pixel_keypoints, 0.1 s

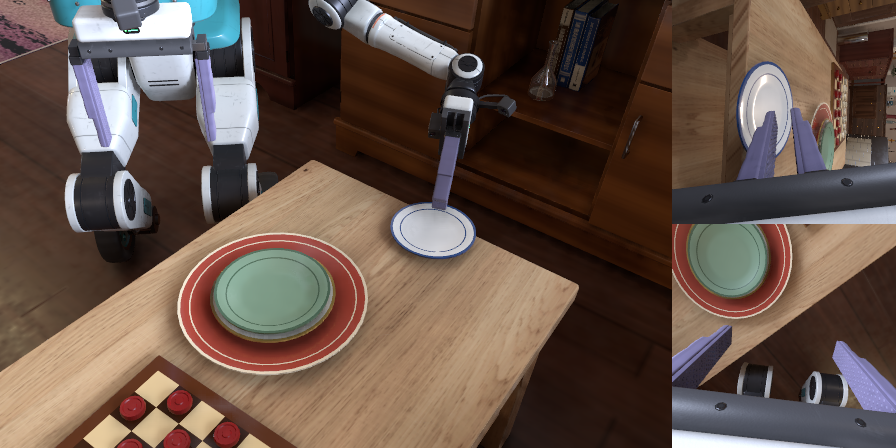R -239 -123 812, -1 76 65, -99 7 -9, 128. L 177 -43 1026, -25 90 -36, -11 -40 -91, 18. Camera 1115, 1 -76 -65

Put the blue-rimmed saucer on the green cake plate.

R304236500 L618367519605442513604460512
